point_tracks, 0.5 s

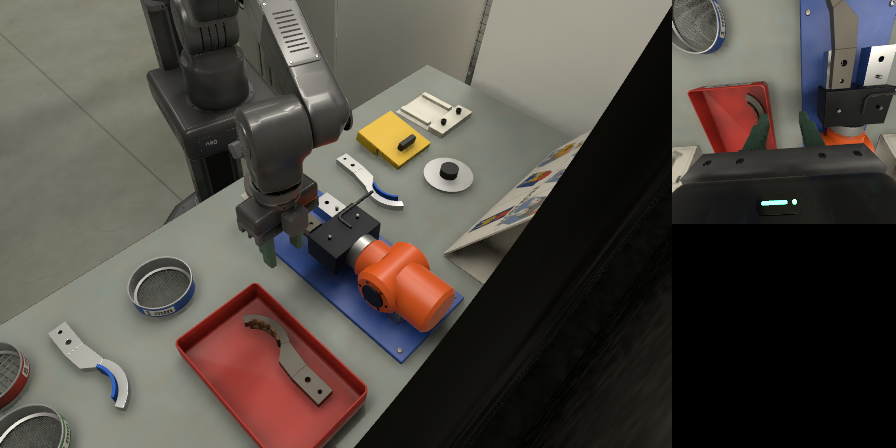R -81 39 742, -2 66 75, 70 -53 48, 42. Base. Camera 723, 2 -65 -76
0: (276.3, 193.3, 0.651)
1: (266.5, 259.8, 0.727)
2: (297.0, 237.4, 0.756)
base: (0.000, 0.000, 0.000)

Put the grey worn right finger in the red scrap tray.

0: (279.9, 143.3, 0.708)
1: (270.8, 210.9, 0.782)
2: (298.0, 189.3, 0.816)
